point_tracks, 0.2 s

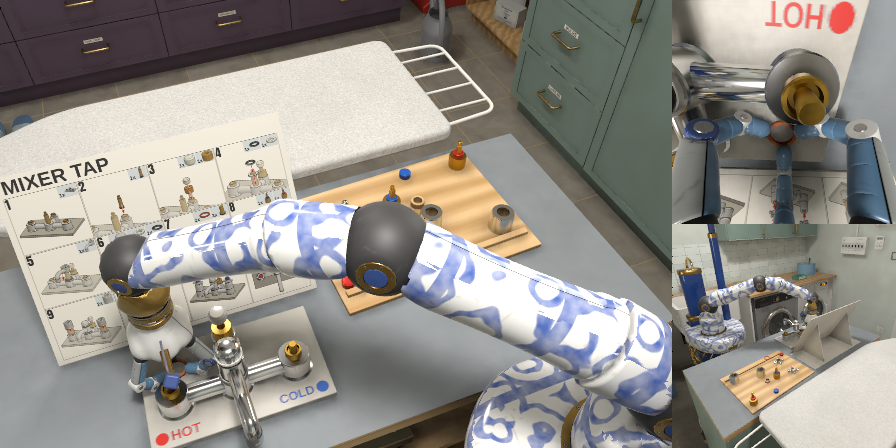R -243 220 950, 2 68 73, -99 -8 11, 28, tips 0 -25 132, 18 10 131, -18 11 131. Base. Camera 853, -3 -68 -73
0: (155.9, 324.2, 0.862)
1: (189.8, 370.2, 0.948)
2: (159.2, 366.9, 0.953)
3: (0.000, -0.025, 0.132)
4: (0.018, 0.010, 0.131)
5: (-0.018, 0.011, 0.131)
base: (0.000, 0.000, 0.000)

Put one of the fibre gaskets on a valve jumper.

0: (155.0, 322.4, 0.859)
1: (184.3, 368.3, 0.946)
2: (163.2, 366.0, 0.949)
3: (0.000, -0.021, 0.131)
4: (0.014, 0.008, 0.129)
5: (-0.015, 0.009, 0.130)
